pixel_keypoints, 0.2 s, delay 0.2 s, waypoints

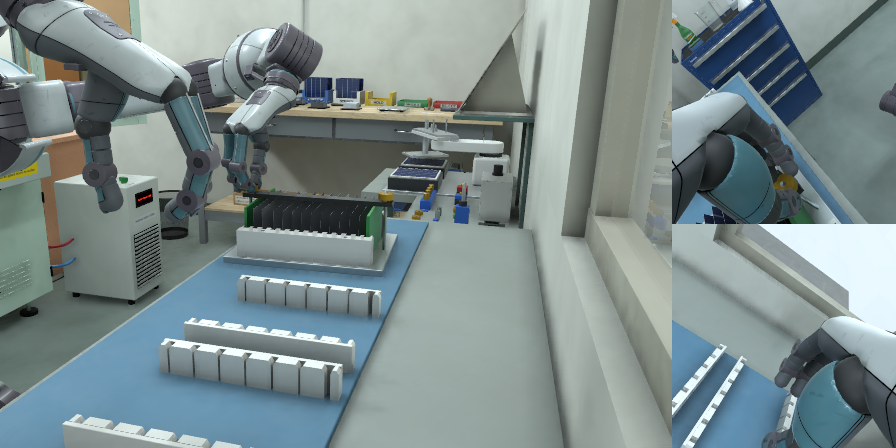R -172 -26 549, -2 96 27, 97 8 -24, 52, tips 21 22 153, 34 94 154, 9 94 154. L -153 -78 1083, -1 96 26, 46 -23 86, 15, tips 23 -40 153, 34 -75 155, 8 -76 154. Base. Camera 351, 2 -96 -27

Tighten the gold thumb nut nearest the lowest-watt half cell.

R304252503275452501350461499t499500500i500500500m500500500 L413334498420434492410437507t500475491i497514495m500512495 B500500500
